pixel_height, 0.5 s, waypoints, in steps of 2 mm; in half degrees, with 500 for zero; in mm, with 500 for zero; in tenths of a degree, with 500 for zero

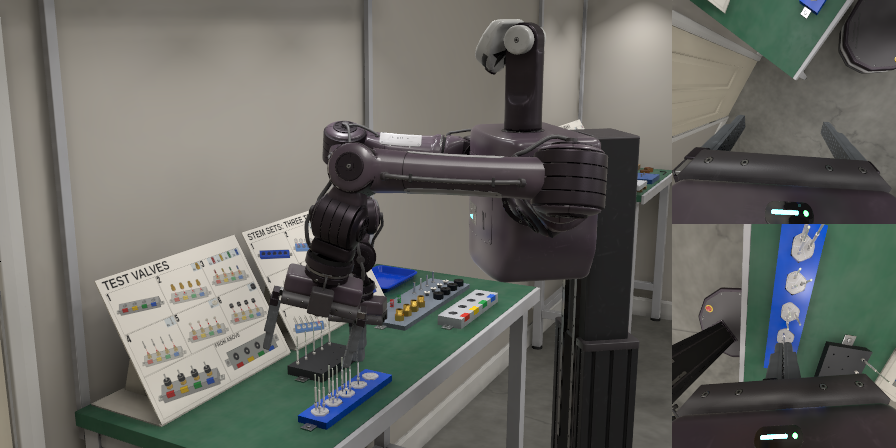R 33 635 1586, 0 100 0, -96 0 29, 1. L -50 459 1170, -24 96 12, 97 25 -2, 110. Base. Camera 1519, 0 22 97, 100 2 0

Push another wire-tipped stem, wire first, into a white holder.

R357357438500501500499 L307347530500500500500 B500500500
